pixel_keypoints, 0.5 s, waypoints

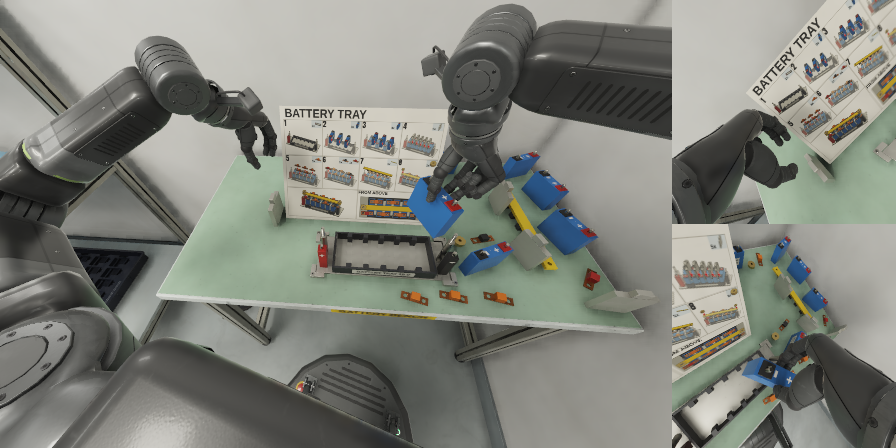R 193 -53 418, -28 66 70, 92 -3 39, 21, tips 12 27 124, 24 63 125, 8 65 126, -10 43 56, -22 42 51. L -169 -155 520, 2 62 79, -34 75 -58, 36, tips 15 -21 124, 24 -72 125, 6 -72 126, -10 -40 66, -21 -39 59. Base. Head 20 48. Camera 527, -2 -62 -79

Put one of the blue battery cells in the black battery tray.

R628424612580487620592492593t506536485i497481492m498478489r500500500l500500500 L409318499t500500500i500500501m500500500r500500500l501500500 B500500500
